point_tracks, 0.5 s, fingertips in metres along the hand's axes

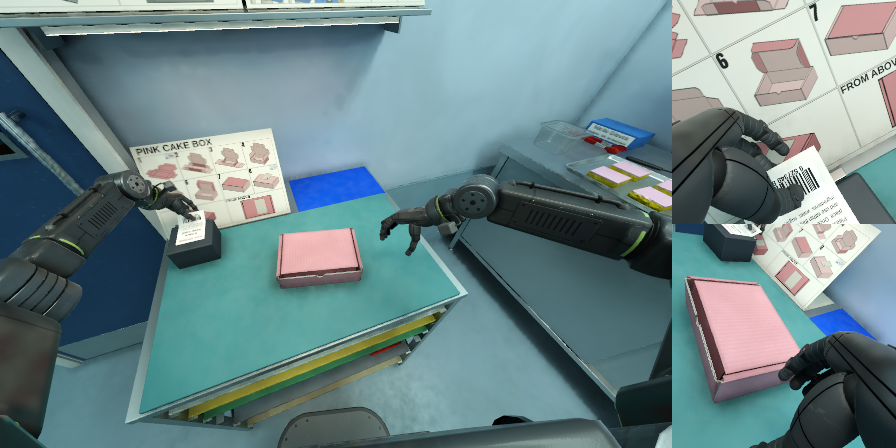R 147 47 546, -18 81 57, -73 -49 47, 58, tips 13 4 105, 18 75 105, 3 75 105, -11 75 102, -23 77 91. L -447 -23 699, 35 69 64, 33 55 -77, 15, tips 13 -33 103, 18 -76 106, 3 -45 105, -11 -58 102, -23 -72 92. Base. Head -5 46. Camera 1451, 0 -69 -72
0: (413.6, 199.9, 0.478)
1: (409.3, 251.2, 0.527)
2: (381.9, 234.2, 0.564)
3 thumb: (0.013, 0.004, 0.105)
4 index: (0.018, 0.075, 0.105)
5 middle: (0.003, 0.075, 0.105)
6 ring: (-0.011, 0.075, 0.102)
7 little: (-0.023, 0.077, 0.091)
10: (159.0, 185.3, 0.622)
11: (190.9, 218.8, 0.685)
12: (192.7, 212.9, 0.712)
13 thumb: (0.013, -0.033, 0.103)
14 index: (0.018, -0.076, 0.106)
15 middle: (0.003, -0.045, 0.105)
16 ring: (-0.011, -0.058, 0.102)
17 little: (-0.023, -0.072, 0.092)
base: (0.000, 0.000, 0.000)
head: (-0.089, 0.804)

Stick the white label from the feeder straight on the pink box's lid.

0: (413.7, 199.9, 0.477)
1: (409.5, 251.3, 0.527)
2: (381.9, 234.1, 0.564)
7 little: (-0.023, 0.078, 0.091)
10: (157.2, 184.3, 0.614)
11: (189.7, 217.9, 0.679)
12: (191.4, 212.7, 0.703)
13 thumb: (0.013, -0.036, 0.102)
14 index: (0.018, -0.075, 0.106)
15 middle: (0.003, -0.043, 0.103)
16 ring: (-0.011, -0.057, 0.102)
17 little: (-0.023, -0.070, 0.092)
head: (-0.092, 0.803)
